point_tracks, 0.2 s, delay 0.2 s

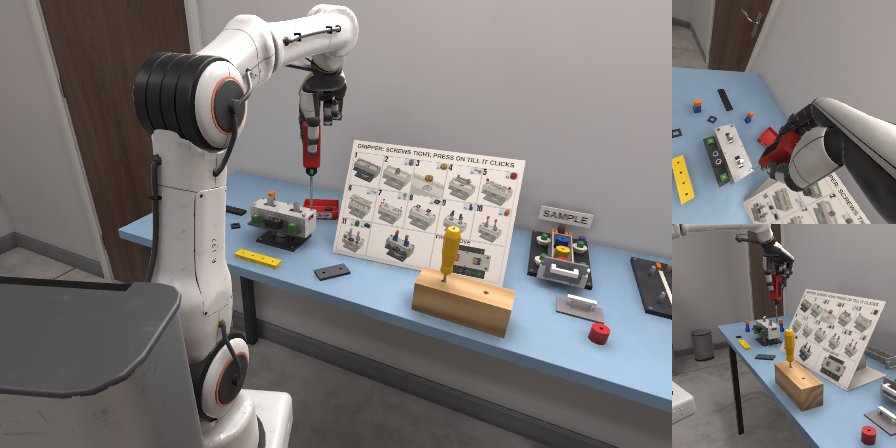R -57 -197 1021, -2 89 46, -16 -46 87, 35, tips 26 36 177, 34 93 178, 8 92 177, -15 61 79, -31 59 72. Base. Camera 1391, 2 -89 -46
0: (311.3, 91.7, 0.965)
1: (312.8, 145.8, 0.996)
2: (310.2, 139.2, 1.045)
3: (0.026, 0.036, 0.177)
4: (0.034, 0.093, 0.178)
5: (0.008, 0.092, 0.177)
6: (-0.015, 0.061, 0.079)
7: (-0.031, 0.059, 0.072)
base: (0.000, 0.000, 0.000)

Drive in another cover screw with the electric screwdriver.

0: (309.7, 90.1, 0.960)
1: (309.7, 143.6, 0.997)
2: (310.0, 138.8, 1.033)
3: (0.028, 0.074, 0.164)
4: (0.031, 0.071, 0.171)
5: (0.007, 0.078, 0.172)
